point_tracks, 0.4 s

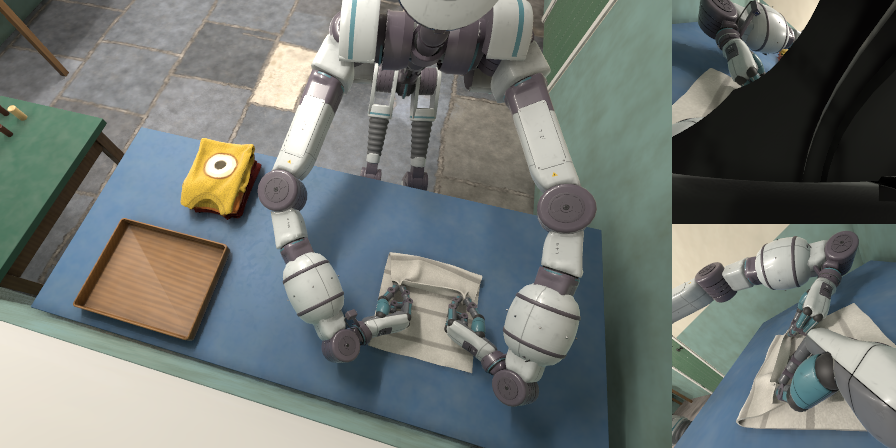R 187 199 1020, 28 -63 72, 95 30 -11, 0, tips 22 50 152, 24 70 154, 9 56 78. L 376 231 1005, 24 -62 74, 97 10 -23, 0, tips 22 -48 152, 25 -69 153, 9 -56 79. Base. Camera 1053, -2 -40 -92
0: (390.7, 323.1, 0.934)
1: (394.1, 288.3, 1.021)
2: (400.6, 290.5, 1.019)
3: (0.022, 0.050, 0.152)
4: (0.024, 0.070, 0.154)
5: (0.009, 0.056, 0.078)
10: (463.9, 336.3, 0.915)
11: (465.8, 301.5, 1.003)
12: (458.7, 300.5, 1.007)
13: (0.022, -0.048, 0.152)
14: (0.025, -0.069, 0.153)
15: (0.009, -0.056, 0.079)
base: (0.000, 0.000, 0.000)

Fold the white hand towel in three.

0: (388.4, 323.4, 0.930)
1: (391.7, 289.4, 1.020)
2: (398.2, 291.5, 1.018)
3: (0.022, 0.054, 0.150)
4: (0.025, 0.063, 0.152)
5: (0.009, 0.056, 0.080)
10: (467.0, 338.0, 0.910)
11: (468.2, 303.5, 1.000)
12: (461.0, 302.5, 1.004)
13: (0.023, -0.054, 0.150)
14: (0.026, -0.061, 0.152)
15: (0.009, -0.056, 0.081)
